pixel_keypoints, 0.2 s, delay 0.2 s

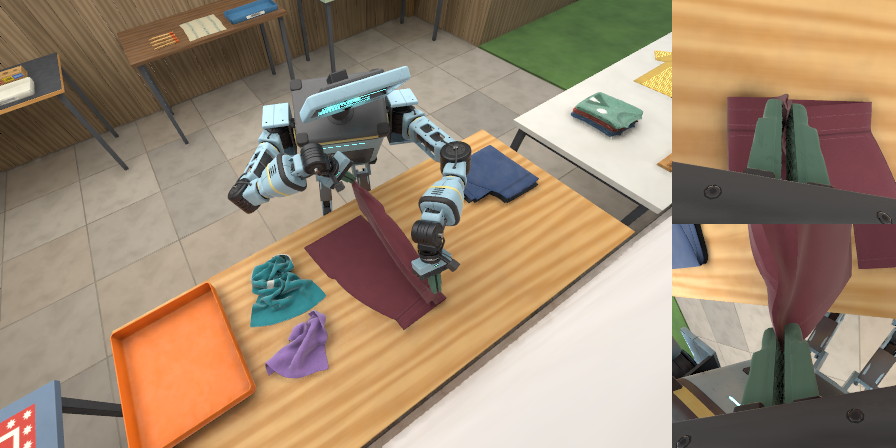R 54 -157 1067, 57 16 80, -60 75 28, 4. L 317 203 971, 27 85 45, -92 37 -15, 6. Base. Camera 1874, -8 -56 -82

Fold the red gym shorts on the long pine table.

R505405497525419498523423496 L599541500599589500609583502 B500500500
